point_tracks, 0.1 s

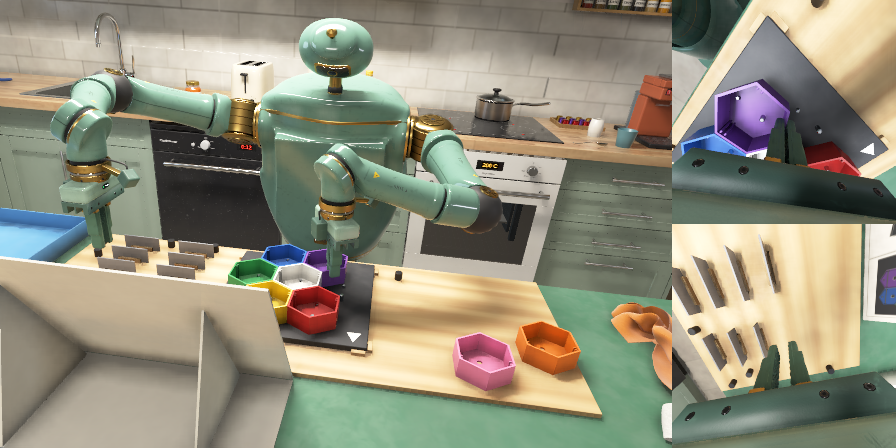R -432 27 858, -6 90 42, -13 41 -90, 14. L -5 90 923, -5 90 43, 39 41 -82, 2. Base. Camera 531, 6 -90 -42
0: (90.3, 176.1, 0.807)
1: (106.4, 233.7, 0.873)
2: (95.7, 241.8, 0.842)
10: (335.7, 213.4, 0.872)
11: (334.6, 271.2, 0.914)
12: (330.3, 265.8, 0.932)
base: (0.000, 0.000, 0.000)

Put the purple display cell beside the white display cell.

0: (90.2, 176.3, 0.807)
1: (106.4, 233.9, 0.873)
2: (95.6, 242.0, 0.842)
10: (335.6, 214.3, 0.872)
11: (334.3, 271.6, 0.916)
12: (330.5, 266.6, 0.932)
